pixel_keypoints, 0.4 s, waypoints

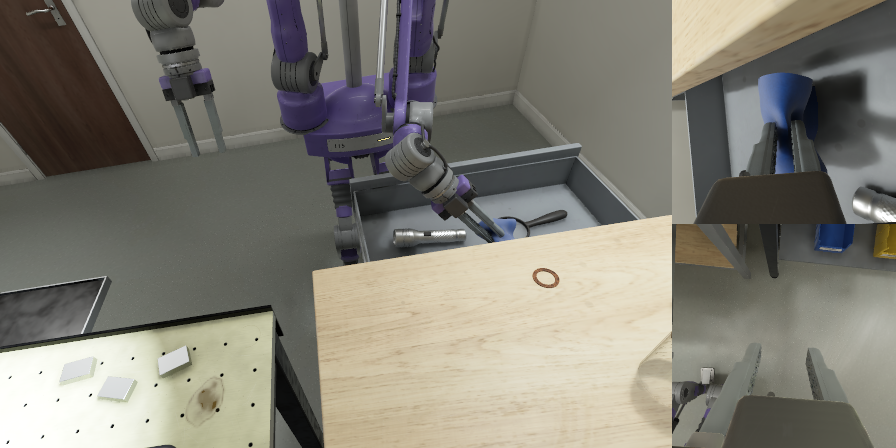R -247 -147 724, 14 86 49, -99 16 1, 40. L 318 21 759, 76 61 22, -63 60 49, 12. Camera 682, -12 -70 -70

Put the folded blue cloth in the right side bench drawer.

R351289500 L568485519601548519611538524
